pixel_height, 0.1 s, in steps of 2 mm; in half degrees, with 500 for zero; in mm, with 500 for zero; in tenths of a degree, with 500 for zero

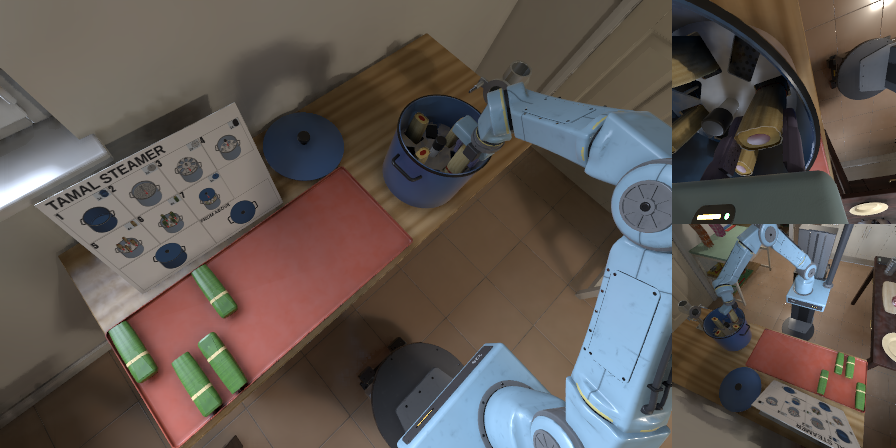R 389 646 434, 12 99 5, 56 -2 -83, 42. Base. Camera 1655, 8 93 37, 100 -8 0

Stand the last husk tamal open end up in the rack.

R469161502500500500491 B500500500
